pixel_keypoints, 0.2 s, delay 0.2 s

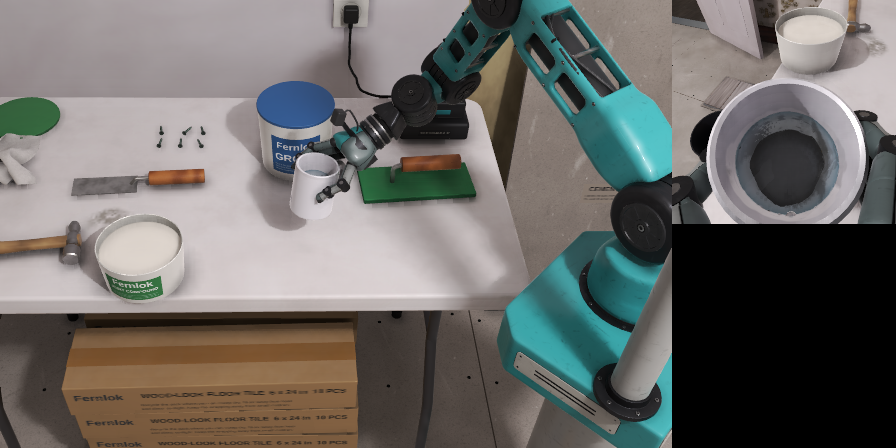R -41 -73 1370, -78 62 5, -46 -62 63, 65, tips 0 -39 121, 19 37 123, 0 41 123, -19 43 123. Camera 1798, 3 -72 -70

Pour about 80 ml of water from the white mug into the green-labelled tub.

R476376481423450500415408493t500535491i500481498m500477498r500476498
